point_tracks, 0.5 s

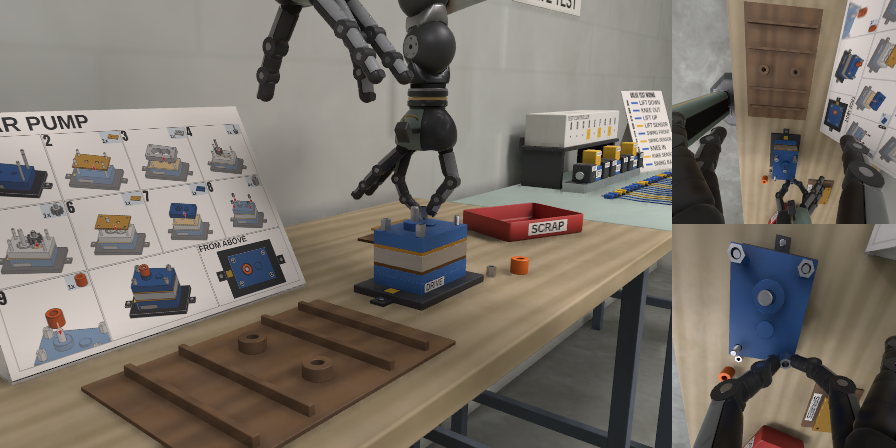R 137 -30 936, 0 98 22, -89 -10 44, 9, tips 0 -13 145, 23 104 128, 0 14 146, -23 103 128. L -25 -147 649, 0 98 22, -75 -14 65, 126, tips 0 76 145, 23 -103 129, 0 -74 147, -23 -103 129. Base. Camera 287, -1 -98 -21
0: (425.7, 125.0, 0.911)
1: (432.1, 204.1, 0.930)
2: (414.4, 202.6, 0.943)
3: (0.000, -0.013, 0.145)
4: (0.023, 0.104, 0.128)
5: (0.000, 0.014, 0.146)
6: (-0.023, 0.103, 0.128)
10: (310.4, -33.6, 0.623)
11: (266.0, 86.3, 0.696)
12: (365.1, 85.2, 0.601)
13: (0.000, 0.076, 0.145)
14: (0.023, -0.103, 0.129)
15: (0.000, -0.074, 0.147)
16: (-0.023, -0.103, 0.129)
base: (0.000, 0.000, 0.000)

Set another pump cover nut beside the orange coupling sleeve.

0: (425.6, 124.0, 0.912)
1: (429.5, 202.0, 0.940)
2: (417.6, 202.7, 0.935)
3: (0.000, -0.007, 0.144)
5: (0.000, 0.004, 0.142)
10: (310.5, -33.6, 0.623)
11: (266.1, 86.4, 0.696)
12: (365.2, 85.3, 0.601)
16: (-0.023, -0.102, 0.129)
